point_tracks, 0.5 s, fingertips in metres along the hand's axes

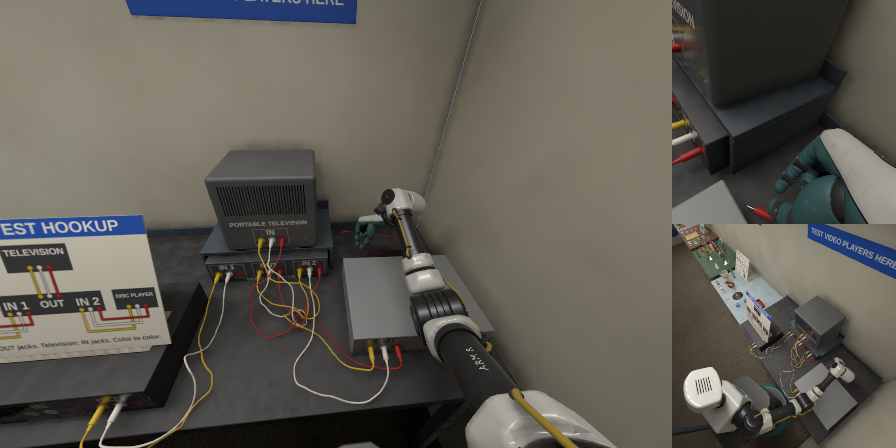R 83 70 779, -30 89 34, -58 -45 67, 0, tips 15 36 124, 16 58 126, 6 43 74, -10 40 66, -21 39 59. Base. Head -21 32. Camera 629, 2 -81 -58
0: (371.1, 211.9, 0.738)
1: (360.8, 244.7, 0.772)
2: (357.0, 241.8, 0.786)
3 thumb: (0.015, 0.036, 0.124)
4 index: (0.016, 0.058, 0.126)
5 middle: (0.006, 0.043, 0.074)
6 ring: (-0.010, 0.040, 0.066)
7 little: (-0.021, 0.039, 0.059)
base: (0.000, 0.000, 0.000)
head: (-0.374, 0.565)

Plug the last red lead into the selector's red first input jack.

0: (366.1, 224.3, 0.778)
1: (358.7, 256.1, 0.808)
2: (353.7, 252.1, 0.828)
3 thumb: (0.015, 0.031, 0.124)
4 index: (0.016, 0.064, 0.126)
5 middle: (0.006, 0.044, 0.074)
7 little: (-0.021, 0.039, 0.060)
